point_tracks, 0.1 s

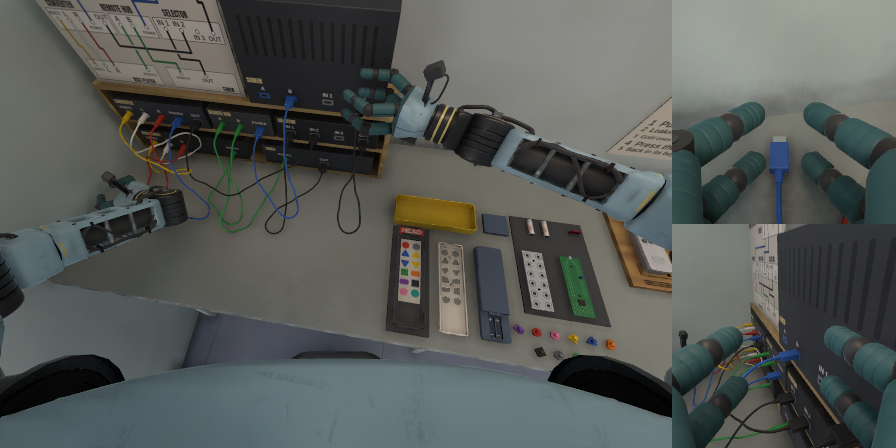R 39 -227 482, -88 -43 20, 47 -77 44, 49, tips 19 -33 131, 19 33 131, -19 33 131, -19 -33 131. L -553 -70 689, -88 -16 45, 38 -81 46, 23, tips 19 20 131, 19 -19 131, -19 -20 131, -19 20 131. Base. Head 0 60. Camera 1416, 0 -49 -87
0: (422.1, 117.3, 0.458)
1: (348.4, 104.9, 0.467)
2: (365.6, 82.6, 0.497)
3: (0.019, -0.033, 0.131)
4: (0.019, 0.033, 0.131)
5: (-0.019, 0.033, 0.131)
6: (-0.019, -0.033, 0.131)
10: (141.2, 200.8, 0.635)
11: (120.4, 188.6, 0.699)
12: (107.7, 201.6, 0.679)
13: (0.019, 0.020, 0.131)
14: (0.019, -0.019, 0.131)
15: (-0.019, -0.020, 0.131)
16: (-0.019, 0.020, 0.131)
base: (0.000, 0.000, 0.000)
head: (0.001, 1.052)

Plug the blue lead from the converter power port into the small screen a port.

0: (422.2, 117.3, 0.457)
1: (348.4, 104.9, 0.467)
2: (365.7, 82.6, 0.497)
4: (0.019, 0.032, 0.131)
5: (-0.019, 0.032, 0.131)
6: (-0.019, -0.032, 0.131)
10: (139.4, 201.3, 0.639)
11: (119.1, 189.2, 0.703)
12: (106.5, 202.2, 0.684)
